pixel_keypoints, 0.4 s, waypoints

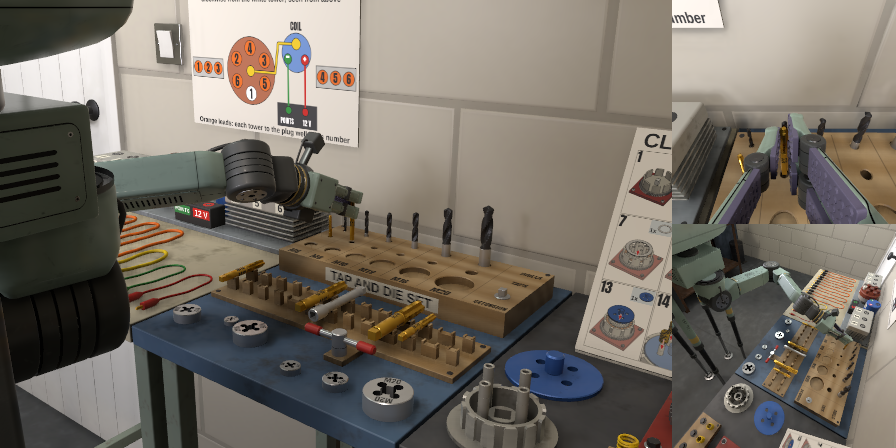R 19 -34 1138, 56 15 82, 79 20 -58, 7. Base. Camera 416, 1 -95 -30

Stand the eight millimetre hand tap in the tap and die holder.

R467456502506474500515477503 B500500500
